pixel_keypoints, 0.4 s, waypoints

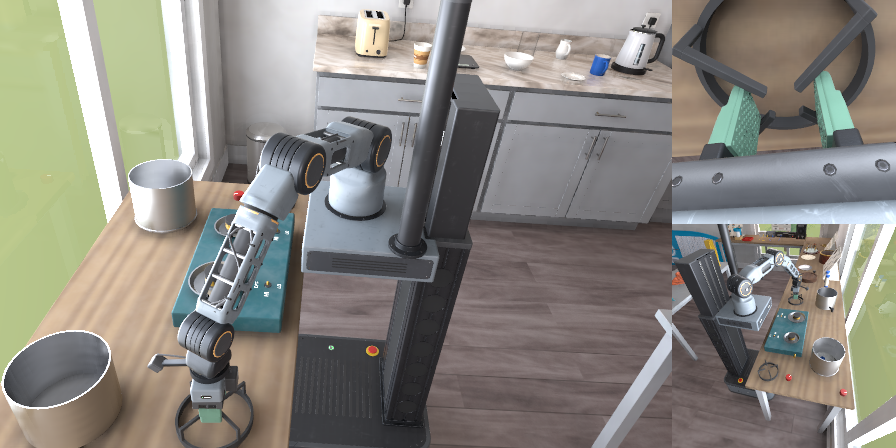R -234 343 950, -8 82 57, -5 -57 82, 46. Base. Camera 892, 8 -82 -57

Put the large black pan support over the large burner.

R372685490375767496379731485
